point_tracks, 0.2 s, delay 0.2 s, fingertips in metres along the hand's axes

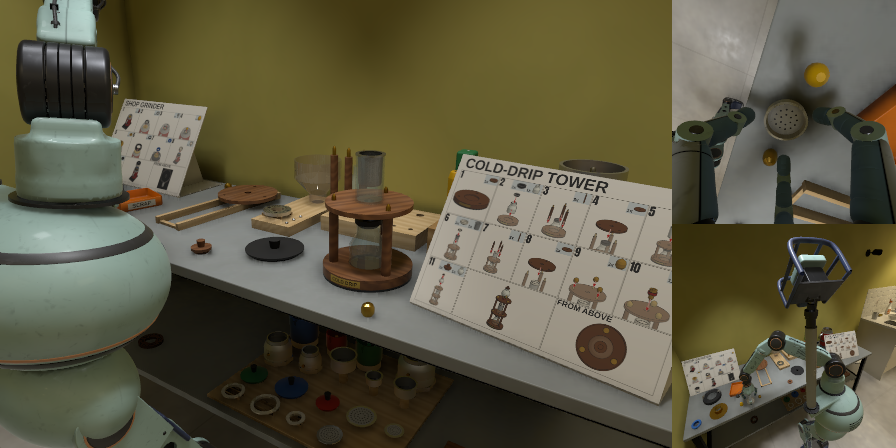R -638 -41 1377, 0 94 33, 64 -25 72, 74, tips 0 -45 146, 39 22 147, -39 22 146. Base. Camera 473, 0 -94 -34
0: (87.0, 162.9, 1.336)
1: (76.2, 211.6, 1.343)
2: (110.9, 203.4, 1.411)
3 thumb: (0.000, -0.045, 0.146)
4 index: (0.039, 0.022, 0.147)
5 middle: (-0.039, 0.022, 0.146)
base: (0.000, 0.000, 0.000)

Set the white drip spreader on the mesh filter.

0: (87.7, 170.0, 1.343)
1: (77.4, 218.4, 1.350)
2: (111.1, 210.0, 1.417)
3 thumb: (0.000, -0.044, 0.147)
4 index: (0.038, 0.022, 0.146)
5 middle: (-0.038, 0.022, 0.146)
